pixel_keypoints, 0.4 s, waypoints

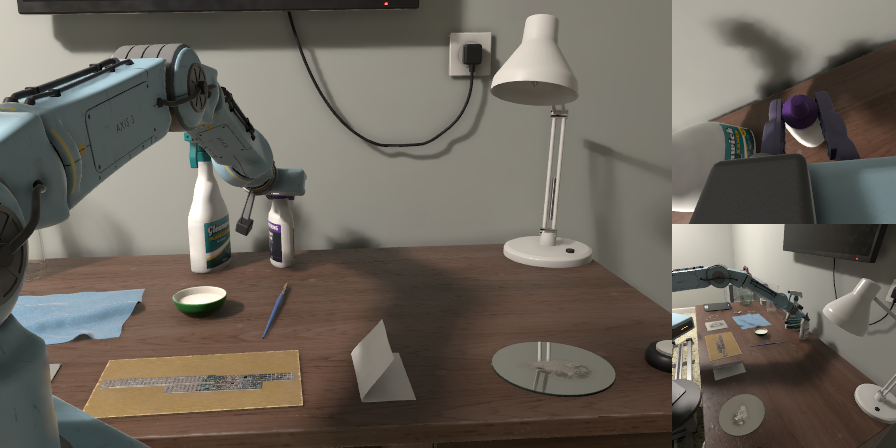R -120 -57 1296, 17 28 95, 98 3 -19, 29. Camera 399, -2 -97 -24

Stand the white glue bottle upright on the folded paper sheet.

R421384468428420471449420472
